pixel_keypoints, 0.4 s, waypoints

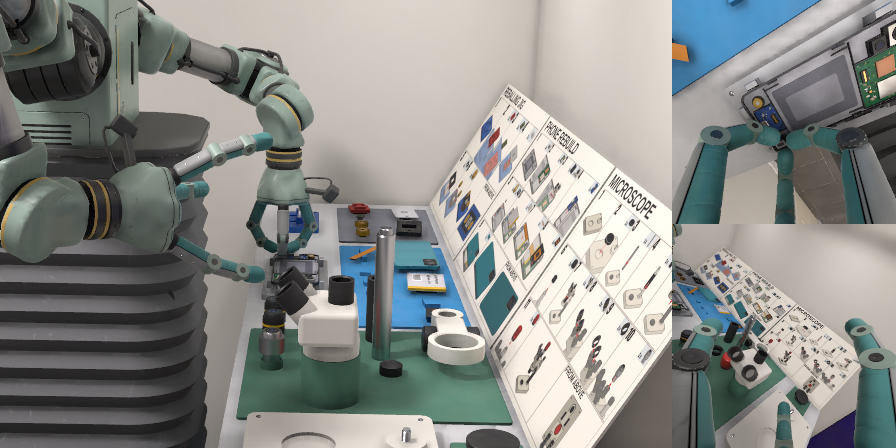R -108 -24 1212, 80 -6 60, 60 19 -78, 142, tips 0 -82 147, 71 41 147, -71 41 147. L -91 49 1880, -3 97 25, 6 25 -97, 12, tips 0 12 131, 14 -6 132, -15 -7 132. Base. Camera 1313, 3 -97 -25

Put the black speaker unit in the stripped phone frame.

R300474500363447500441487500 L447445500445551504445546498t500498499i490503494m511503494 B500500500
